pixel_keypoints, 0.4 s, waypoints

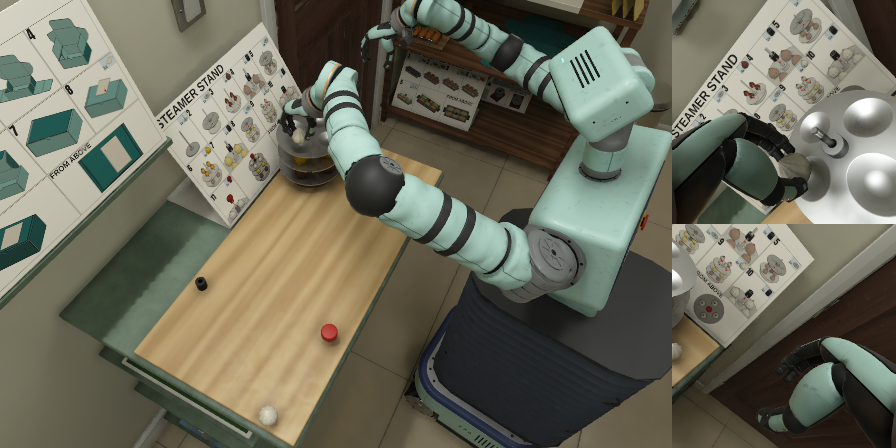R 101 -407 1219, -1 59 81, -85 -43 30, 40, tips 12 13 104, 20 65 105, 5 66 105. L -81 -205 1099, -2 59 81, 88 39 -27, 26, tips 12 -20 104, 20 -59 105, 5 -59 105. Base. Camera 1795, 1 -59 -81

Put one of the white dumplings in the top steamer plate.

R543189500551263499528249501t500501500 L461300502469368504457361500t500486497i499507499m500507498 B501500501
